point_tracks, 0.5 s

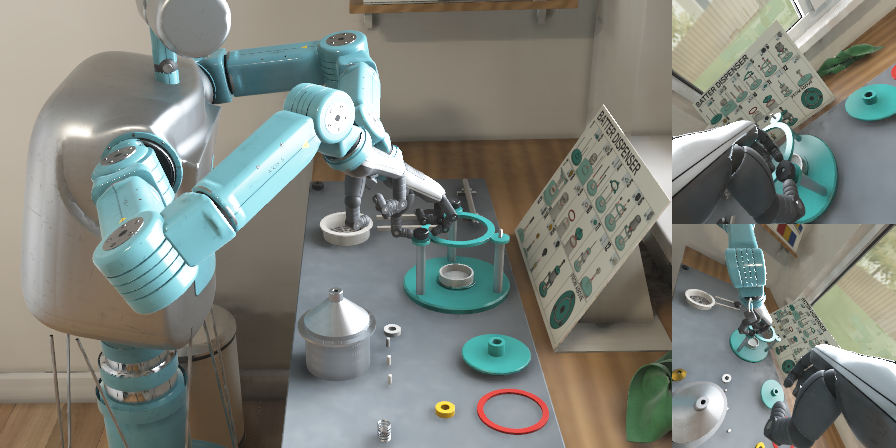R 57 1 1321, 3 89 45, 78 -30 55, 13, tips 17 27 106, 17 67 108, 6 43 74. L 145 24 1595, 3 90 43, -99 9 -13, 18, tips 17 -24 107, 17 -70 108, 7 -44 74. Base. Camera 865, -3 -89 -45
0: (374.6, 143.6, 1.268)
1: (366.4, 227.1, 1.312)
2: (384.6, 220.0, 1.330)
3: (0.017, 0.027, 0.106)
4: (0.017, 0.067, 0.108)
5: (0.006, 0.043, 0.074)
10: (421.7, 171.3, 1.543)
11: (410.0, 238.0, 1.593)
12: (431.7, 235.9, 1.598)
13: (0.017, -0.024, 0.107)
14: (0.017, -0.070, 0.108)
15: (0.007, -0.044, 0.074)
base: (0.000, 0.000, 0.000)

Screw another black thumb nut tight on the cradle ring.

0: (374.6, 143.9, 1.267)
1: (366.5, 227.4, 1.312)
2: (384.6, 220.3, 1.330)
5: (0.006, 0.044, 0.074)
10: (419.8, 171.8, 1.542)
11: (412.6, 240.5, 1.584)
12: (424.8, 233.8, 1.606)
13: (0.017, -0.025, 0.106)
14: (0.018, -0.063, 0.108)
